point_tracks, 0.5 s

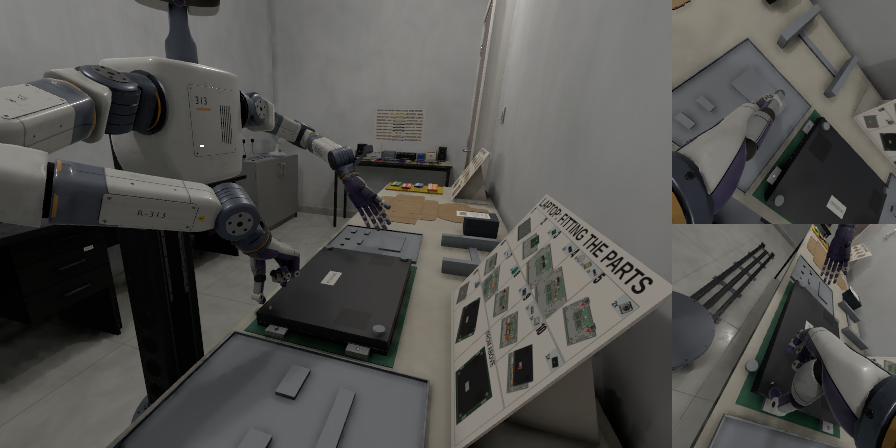R -127 138 662, 4 96 28, 40 -27 88, 40, tips 15 9 116, 15 85 118, 7 44 74, -10 40 66, -21 39 59. L 98 -30 1003, 0 74 -67, -68 -49 -54, 30, tips 56 -104 74, 27 -143 97, 4 -154 102, -18 -145 97, -40 -123 85. Base. Camera 380, 3 -95 -30
0: (266.6, 234.8, 0.629)
1: (263.5, 298.0, 0.635)
2: (280.4, 284.5, 0.688)
3: (0.015, 0.009, 0.116)
4: (0.015, 0.085, 0.118)
5: (0.007, 0.044, 0.074)
6: (-0.010, 0.040, 0.066)
7: (-0.021, 0.039, 0.059)
10: (364.6, 187.4, 1.084)
11: (361.7, 209.2, 0.990)
12: (371.9, 217.4, 1.017)
13: (0.056, -0.104, 0.074)
14: (0.027, -0.143, 0.097)
15: (0.004, -0.154, 0.102)
16: (-0.018, -0.145, 0.097)
17: (-0.040, -0.123, 0.085)
base: (0.000, 0.000, 0.000)

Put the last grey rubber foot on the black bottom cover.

0: (251.1, 235.8, 0.643)
1: (247.1, 299.6, 0.642)
2: (267.2, 282.5, 0.711)
3: (0.018, -0.002, 0.124)
4: (0.015, 0.096, 0.125)
5: (0.007, 0.043, 0.073)
13: (0.057, -0.104, 0.074)
15: (0.004, -0.153, 0.103)
16: (-0.018, -0.145, 0.098)
17: (-0.040, -0.122, 0.085)
